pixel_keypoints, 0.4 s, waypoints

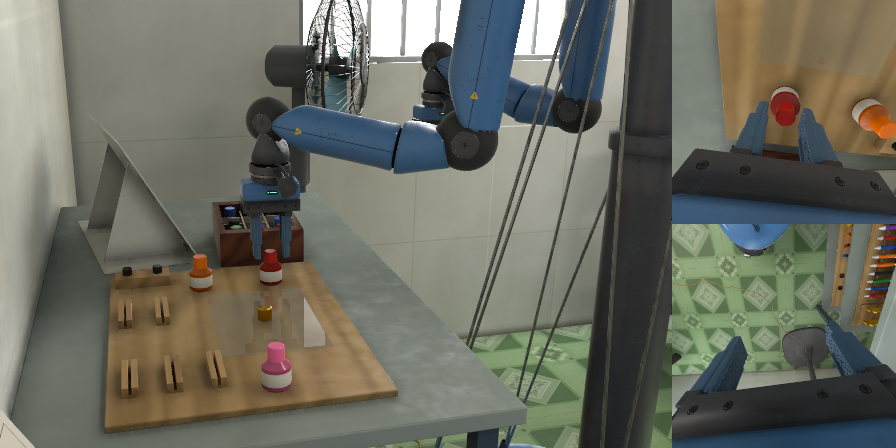R 222 -146 1742, -1 96 29, -92 10 -37, 94. L -111 44 1318, -1 96 29, -98 6 -21, 37. Base. Camera 496, 1 -96 -29

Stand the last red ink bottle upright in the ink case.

R599324500 L433434500429536503440535497 B500500500
